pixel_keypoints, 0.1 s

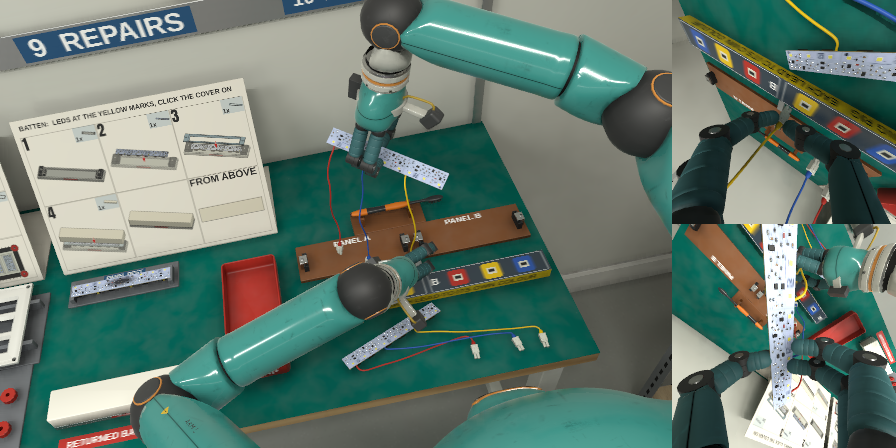R 56 -96 876, -3 58 81, -46 72 -53, 16, tips 0 -20 130, 12 15 130, -12 10 132. L 116 85 1002, 34 0 94, -76 59 28, 25, tips 0 7 142, 12 -13 142, -12 -57 147. Base. Camera 910, -10 -64 -76

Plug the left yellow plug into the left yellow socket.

R545306500541393495534407504t500506497i500493495m500496498 L550586500561583498576568502t500493498i500508496m500500500 B500500500
